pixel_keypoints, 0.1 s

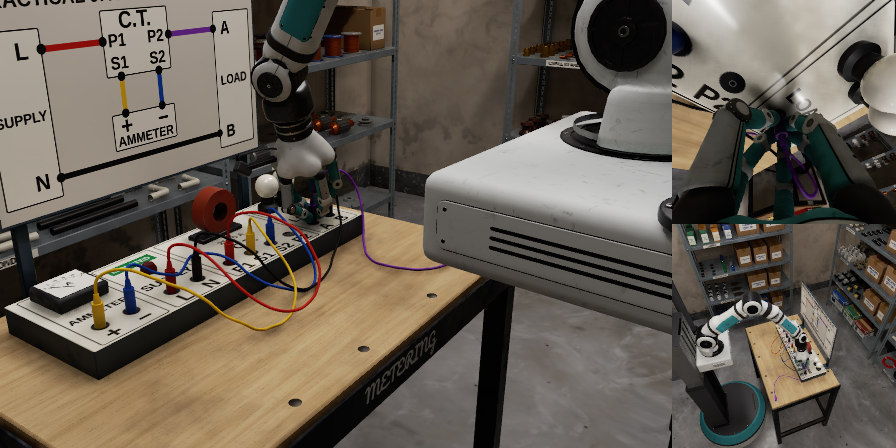R -34 -25 1186, 20 79 57, 60 -56 57, 9, tips 0 -22 143, 10 -3 145, 5 6 143, -4 6 142, -8 -3 145. Base. Camera 1267, -1 -93 -36

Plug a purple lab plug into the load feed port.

R463389500475485501484473499t500510495i481506485m491489489r508489490l519506485 B500500500
